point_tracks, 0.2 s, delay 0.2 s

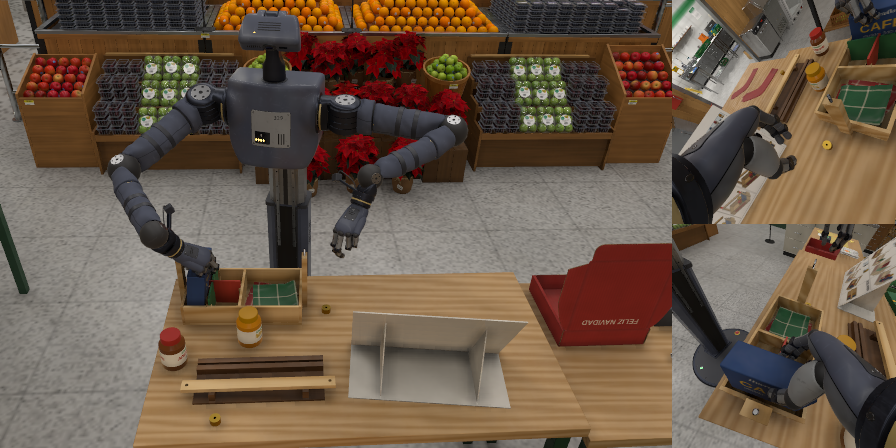R -399 128 1723, -13 53 84, 99 9 9, 45, tips 15 13 125, 24 74 126, 6 74 126, -10 43 56, -22 42 51. L 23 73 1693, -2 83 56, 55 -45 70, 26, tips 15 -26 125, 24 -67 126, 6 -67 126, -10 -40 66, -21 -39 60. Base. Camera 1231, 2 -83 -56
0: (196.2, 246.4, 1.622)
1: (187.8, 265.6, 1.720)
2: (210.3, 267.5, 1.726)
3: (0.015, 0.013, 0.125)
4: (0.024, 0.074, 0.126)
5: (0.006, 0.074, 0.126)
6: (-0.010, 0.043, 0.056)
7: (-0.022, 0.042, 0.051)
10: (344.1, 213.2, 1.626)
11: (347.1, 244.4, 1.709)
12: (338.5, 252.0, 1.677)
13: (0.015, -0.026, 0.125)
14: (0.024, -0.067, 0.126)
15: (0.006, -0.067, 0.126)
16: (-0.010, -0.040, 0.066)
17: (-0.021, -0.039, 0.060)
base: (0.000, 0.000, 0.000)

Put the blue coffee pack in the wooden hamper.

0: (198.6, 256.4, 1.642)
1: (192.7, 275.0, 1.740)
2: (209.8, 276.4, 1.745)
3: (0.018, 0.043, 0.118)
4: (0.022, 0.059, 0.122)
5: (0.006, 0.058, 0.121)
7: (-0.021, 0.041, 0.051)
10: (344.2, 213.2, 1.626)
11: (347.1, 244.4, 1.709)
12: (338.6, 252.0, 1.677)
13: (0.015, -0.027, 0.125)
